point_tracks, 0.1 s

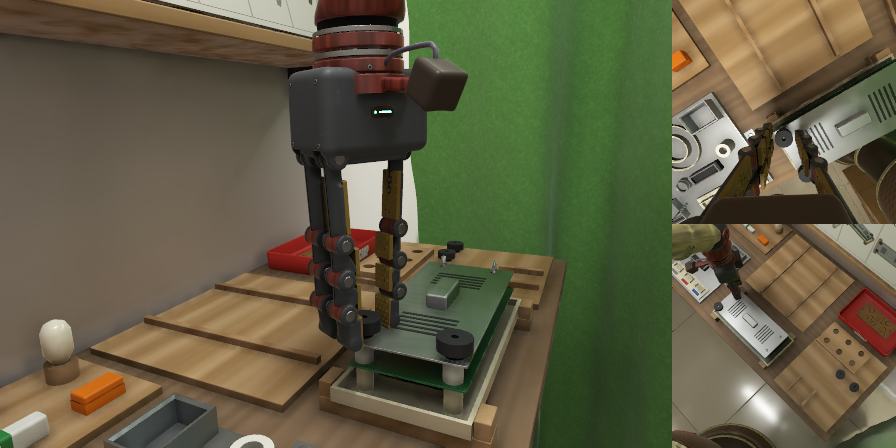R 22 66 377, 4 97 23, 83 -15 53, 33. Camera 1056, -3 -97 -22
0: (359.5, 153.8, 0.349)
1: (335.0, 315.8, 0.362)
2: (389.2, 299.0, 0.391)

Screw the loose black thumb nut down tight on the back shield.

0: (357.8, 154.1, 0.350)
1: (349.3, 320.6, 0.354)
2: (374.4, 295.1, 0.401)
